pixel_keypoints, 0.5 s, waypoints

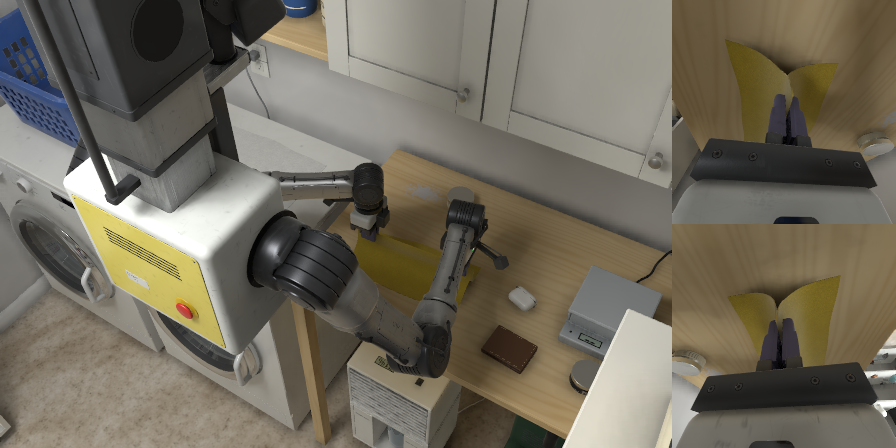R 290 102 1654, 6 67 74, -50 67 -56, 3. L 83 23 1739, 6 66 74, 50 -67 56, 3. Base. Camera 1402, -6 -66 -75

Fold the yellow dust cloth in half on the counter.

R635466480633513482628526480 L537418482540467482537473484 B500500500
